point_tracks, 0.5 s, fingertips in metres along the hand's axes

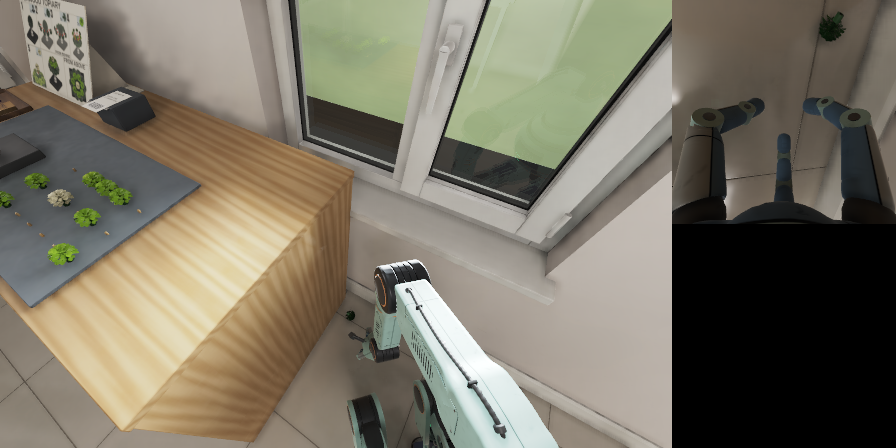R 132 475 1064, -6 38 92, 80 -53 27, 51, tips 0 -34 146, 29 16 147, -29 17 147. Base. Head -12 50. Camera 1250, 0 -64 -77
0: (374.8, 345.6, 0.953)
1: (361.6, 350.5, 1.054)
2: (375.6, 338.6, 1.074)
3 thumb: (0.000, -0.034, 0.146)
4 index: (0.029, 0.016, 0.147)
5 middle: (-0.029, 0.017, 0.147)
base: (0.000, 0.000, 0.000)
head: (-0.208, 0.873)

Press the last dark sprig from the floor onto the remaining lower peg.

0: (374.9, 345.6, 0.953)
1: (361.6, 350.5, 1.054)
2: (375.6, 338.6, 1.074)
3 thumb: (0.000, -0.033, 0.146)
4 index: (0.028, 0.017, 0.147)
base: (0.015, 0.004, 0.019)
